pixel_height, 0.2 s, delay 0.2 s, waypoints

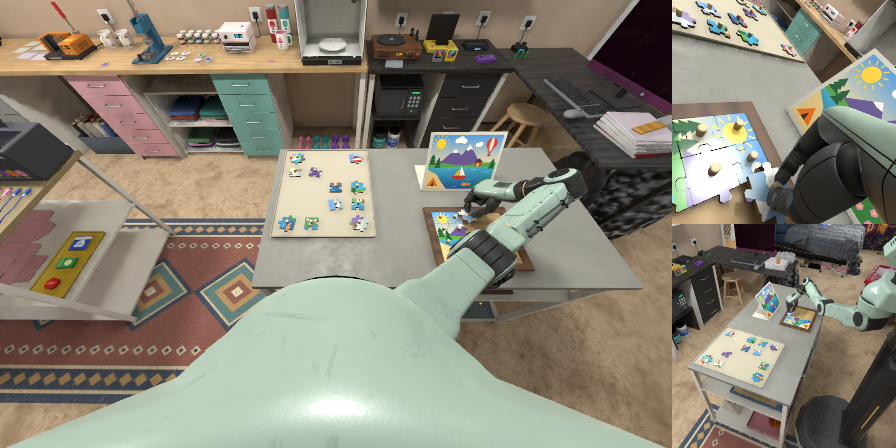R 487 663 477, 0 100 0, -58 0 81, 0, tips 21 45 148, 22 70 149, 8 54 76, -14 51 68. Base. Head 0 57. Camera 720, -1 84 54, 100 1 0

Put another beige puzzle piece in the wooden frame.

R472210057t502510497i501490497m500500500r500500500 B500500500
